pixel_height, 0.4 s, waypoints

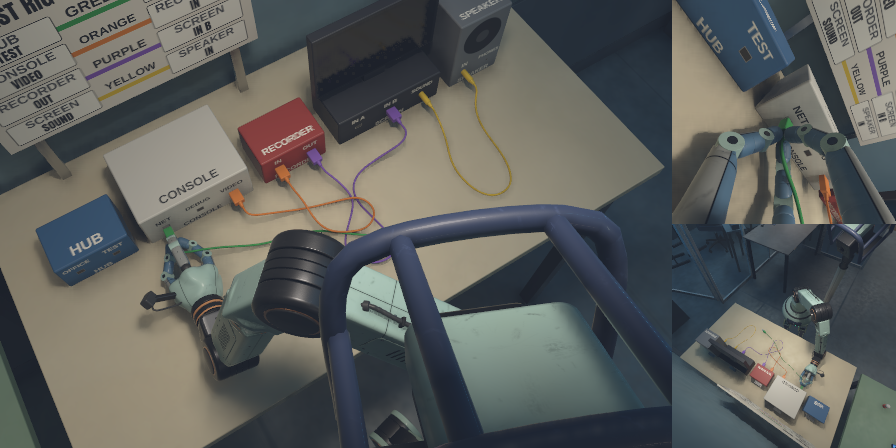R -320 1074 468, -50 20 84, 69 -49 52, 5, tips 0 -11 145, 8 4 144, -11 5 145. Base. Camera 1113, -2 90 43, 100 2 0

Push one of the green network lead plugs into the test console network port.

R172238039500500500495t500505498i493497497m509496496 B500500500
